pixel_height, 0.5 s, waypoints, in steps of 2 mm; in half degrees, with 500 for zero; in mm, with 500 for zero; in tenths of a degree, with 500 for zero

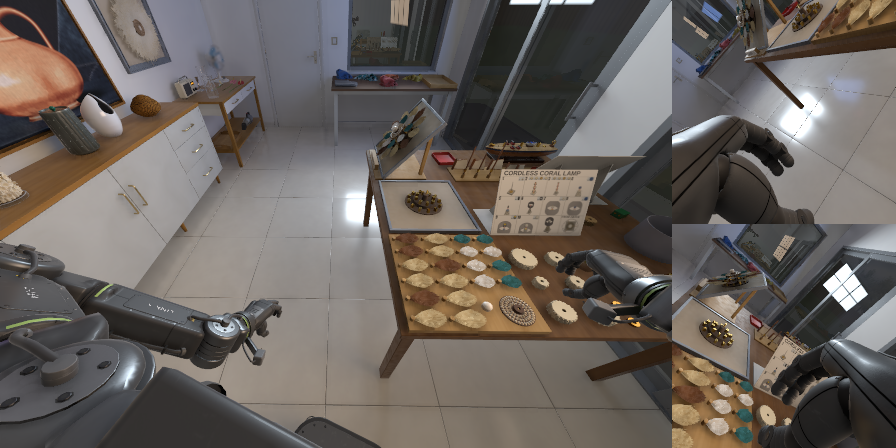R 407 343 215, 12 94 32, 33 -34 88, 27, tips 12 20 105, 20 59 106, 6 59 106, -8 34 55, -18 33 50. L -176 613 253, 3 100 9, -35 9 -93, 38, tips 13 -14 104, 20 -64 105, 6 -65 105, -8 -34 55, -18 -33 50. Base. Camera 1515, 0 69 72, 100 0 0

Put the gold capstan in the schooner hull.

R567279586500500500499t500500500i500501500m500501500r500500500l500500500 L270322451500500500501t500500500i500501500r500500500l500500500 B515400626
